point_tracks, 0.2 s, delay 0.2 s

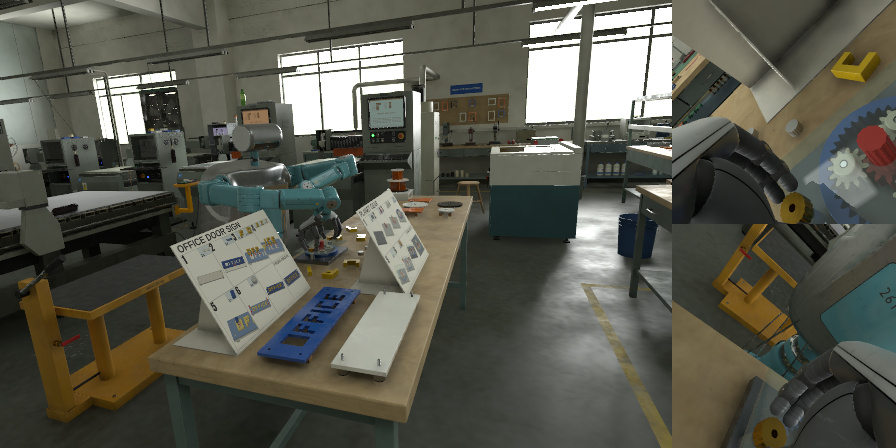R -97 91 1596, 10 96 27, -82 -7 57, 30, tips 15 24 125, 21 69 125, 4 69 125. L -27 50 1741, 7 97 24, -93 -2 36, 30, tips 16 -25 124, 21 -69 125, 4 -69 125. Base. Camera 518, -6 -97 -23
0: (306.3, 216.7, 1.564)
1: (315.1, 247.2, 1.582)
2: (305.0, 245.9, 1.610)
3: (0.015, 0.024, 0.125)
4: (0.021, 0.069, 0.125)
5: (0.004, 0.069, 0.125)
10: (326.3, 207.1, 1.713)
11: (323.1, 234.8, 1.750)
12: (334.0, 235.1, 1.732)
13: (0.016, -0.025, 0.124)
14: (0.021, -0.069, 0.125)
15: (0.004, -0.069, 0.125)
base: (0.000, 0.000, 0.000)

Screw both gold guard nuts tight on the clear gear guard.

0: (306.5, 216.9, 1.563)
1: (313.9, 247.6, 1.582)
2: (306.7, 246.1, 1.608)
3: (0.015, 0.030, 0.125)
4: (0.021, 0.065, 0.125)
5: (0.004, 0.064, 0.125)
10: (326.1, 207.2, 1.713)
11: (324.2, 234.7, 1.752)
12: (332.5, 235.3, 1.732)
13: (0.015, -0.030, 0.124)
14: (0.021, -0.064, 0.125)
15: (0.004, -0.064, 0.125)
